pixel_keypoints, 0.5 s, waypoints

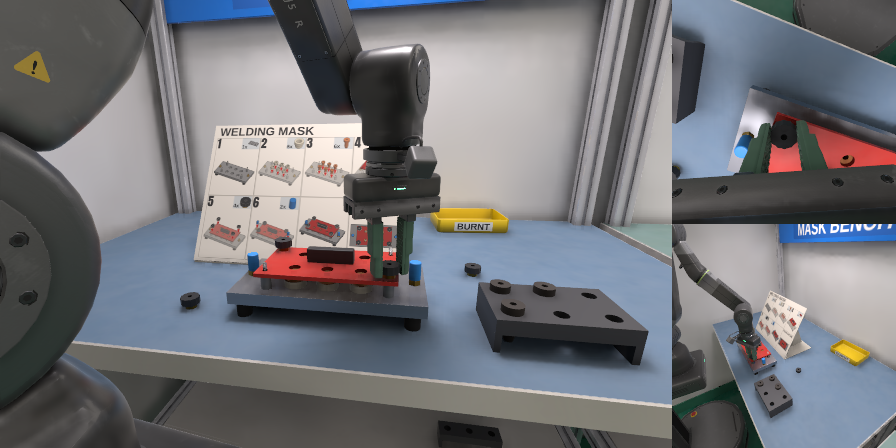R 70 55 456, 2 96 28, -97 9 -24, 25. Base. Camera 265, -2 -96 -28

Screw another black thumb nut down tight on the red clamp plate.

R554426501574561481530560520 B500500500
